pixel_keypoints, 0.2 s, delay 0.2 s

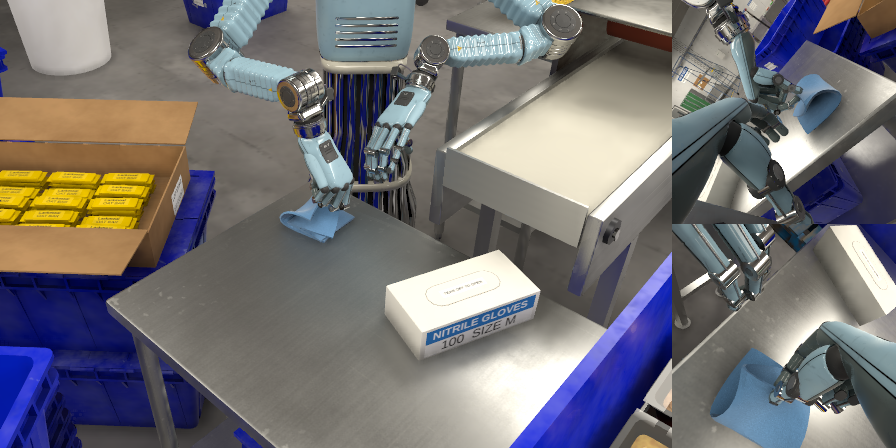R -23 -50 1411, -39 48 79, 65 75 -13, 0, tips 18 76 126, 18 94 126, 7 68 79, -10 64 58, -22 62 51. L 120 -137 1475, 14 85 51, 62 -48 63, 108, tips 16 -23 126, 25 -155 128, 7 -155 127, -11 -156 122, -28 -156 103. Camera 881, 0 -79 -61

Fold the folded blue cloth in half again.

R511416500t500514494i503484495m501498497r500501499l501500500 L548330499i501500500m500500500
